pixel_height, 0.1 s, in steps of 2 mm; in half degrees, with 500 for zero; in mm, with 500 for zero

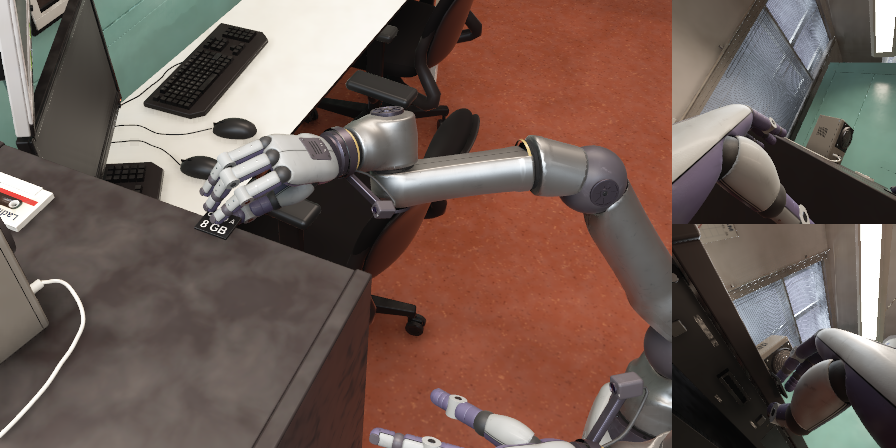R -130 593 574, -84 41 -35, -22 -85 -47, 25, tips 17 31 137, 24 74 138, 6 72 138, -14 71 134. L 75 615 315, -83 18 53, 55 49 68, 106, tips 17 12 136, 28 -115 137, 6 -116 138, -18 -116 134. Camera 1953, 0 73 68, 100 0 0

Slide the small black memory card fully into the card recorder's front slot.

R225213680494496500480t501516496i499490498m500495498r500496500 L414422669
